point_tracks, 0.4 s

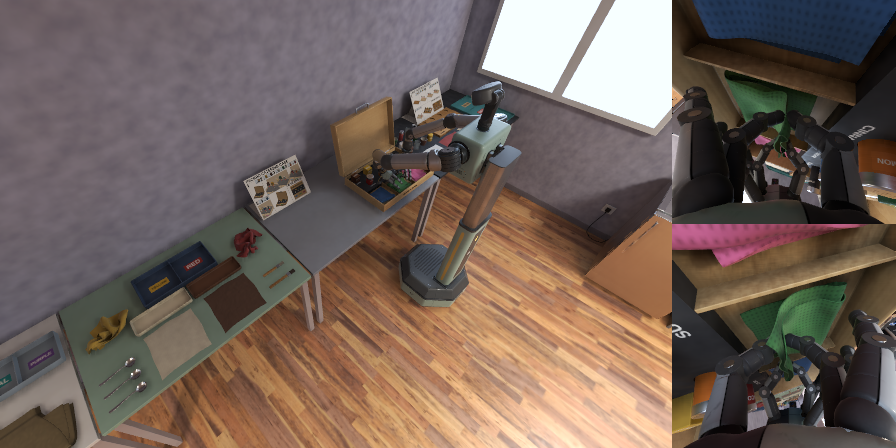R 487 -364 2355, -16 93 33, 64 35 -68, 0, tips 0 -10 143, 23 78 145, 0 7 145, -23 78 145. L 411 -310 2311, 51 46 72, -64 -36 68, 0, tips 0 11 143, 23 -89 140, 0 -6 143, -23 -78 145. Base. Camera 1618, -1 -65 -76
0: (403.0, 159.1, 2.315)
1: (398.3, 174.6, 2.362)
2: (400.4, 175.3, 2.348)
3: (0.000, -0.010, 0.143)
4: (0.023, 0.078, 0.145)
5: (0.000, 0.007, 0.145)
6: (-0.023, 0.078, 0.145)
10: (383.9, 171.9, 2.224)
11: (389.3, 180.9, 2.318)
12: (391.4, 181.6, 2.304)
13: (0.000, 0.011, 0.143)
14: (0.023, -0.089, 0.140)
15: (0.000, -0.006, 0.143)
16: (-0.023, -0.078, 0.145)
base: (0.000, 0.000, 0.000)

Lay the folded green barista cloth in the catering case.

0: (401.9, 158.8, 2.322)
1: (397.4, 174.3, 2.369)
2: (399.4, 175.0, 2.355)
3: (0.000, 0.007, 0.134)
5: (0.000, -0.019, 0.130)
10: (383.0, 171.6, 2.232)
11: (388.5, 180.7, 2.324)
12: (390.5, 181.4, 2.311)
13: (0.000, -0.004, 0.136)
15: (0.000, 0.017, 0.130)
